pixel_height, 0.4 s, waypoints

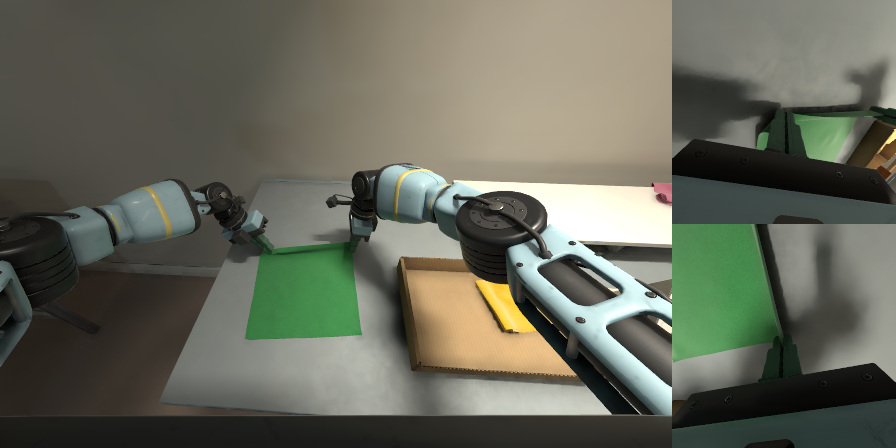R 47 547 439, -17 97 -14, -1 14 99, 2. L -199 549 439, 47 88 0, 88 -47 -4, 2. Base. Head 0 46. Camera 577, 0 72 70, 100 0 0

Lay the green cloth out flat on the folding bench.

R351245031503500500514 L267246028500500500514 B500500500
